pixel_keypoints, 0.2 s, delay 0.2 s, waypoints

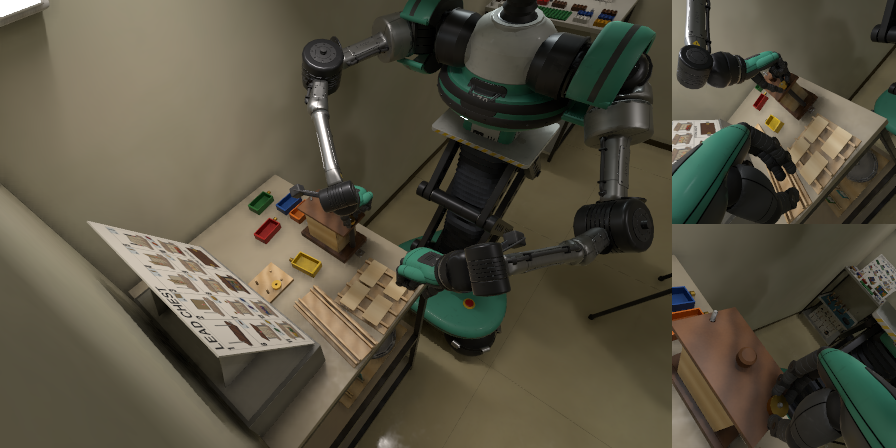R 37 -14 952, 8 63 77, 29 -76 58, 18, tips 15 29 124, 24 62 125, 6 62 125, -10 42 56, -22 42 51. L 167 124 722, 2 67 74, 58 60 -55, 13, tips 15 -33 124, 24 -61 125, 7 -61 125, -10 -40 66, -21 -39 60. Base. Camera 1672, -9 -62 -78

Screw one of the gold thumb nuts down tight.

R511440501510495506515486494t502513497i499493498m500494498r500499500l501499500 L594537500591603498577582503t500500500i501499500m500500500r500500500l500500500 B500500500
